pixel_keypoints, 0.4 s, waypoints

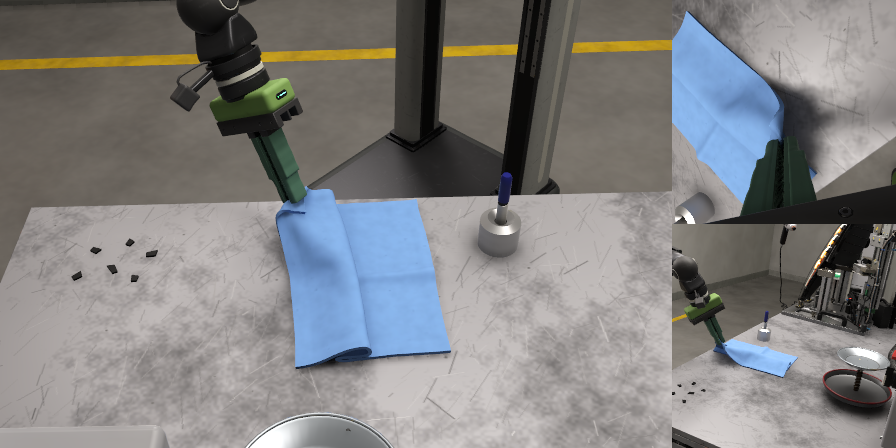R -57 -42 1062, 37 86 35, -71 2 70, 4. Camera 756, -4 -73 -68

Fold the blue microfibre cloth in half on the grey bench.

R416354491444476516432472511
